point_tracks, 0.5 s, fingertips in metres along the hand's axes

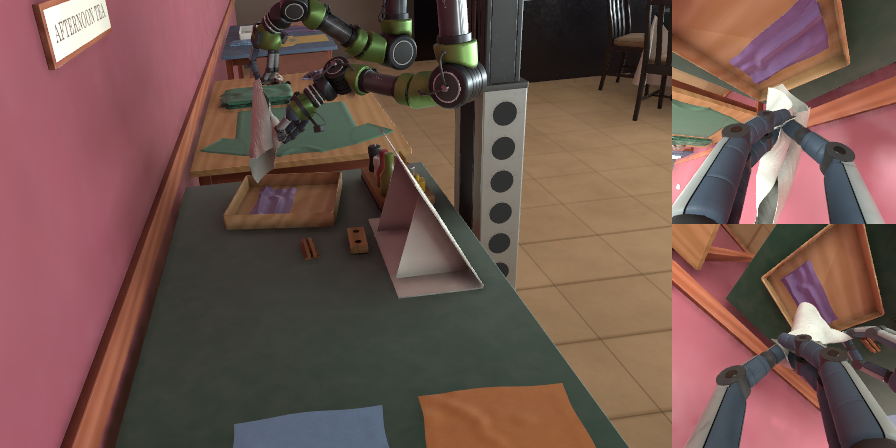R -213 -407 1775, -19 89 41, 85 36 -39, 0, tips 0 -4 145, 12 2 146, -12 3 148. L -144 -242 1730, -49 55 68, -67 27 -69, 0, tips 0 7 146, 12 -2 147, -12 -2 147. Base. Camera 743, -7 -90 -42
0: (265.6, 35.3, 1.726)
1: (256.7, 77.6, 1.778)
2: (262.4, 79.5, 1.771)
3 thumb: (0.000, -0.004, 0.145)
4 index: (0.012, 0.002, 0.146)
5 middle: (-0.012, 0.003, 0.148)
10: (302.3, 105.6, 1.648)
11: (280.0, 135.6, 1.723)
12: (285.3, 134.4, 1.737)
13 thumb: (0.000, 0.007, 0.146)
14 index: (0.012, -0.002, 0.147)
15 middle: (-0.012, -0.002, 0.147)
base: (0.000, 0.000, 0.000)

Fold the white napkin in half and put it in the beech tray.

0: (268.0, 36.5, 1.744)
1: (260.6, 78.8, 1.796)
2: (266.8, 80.4, 1.790)
3 thumb: (0.000, 0.016, 0.134)
4 index: (0.012, -0.012, 0.139)
5 middle: (-0.012, -0.015, 0.138)
10: (295.0, 93.3, 1.620)
11: (278.3, 128.6, 1.695)
12: (284.6, 127.8, 1.707)
13 thumb: (0.000, -0.014, 0.134)
14 index: (0.012, 0.015, 0.138)
15 middle: (-0.012, 0.015, 0.138)
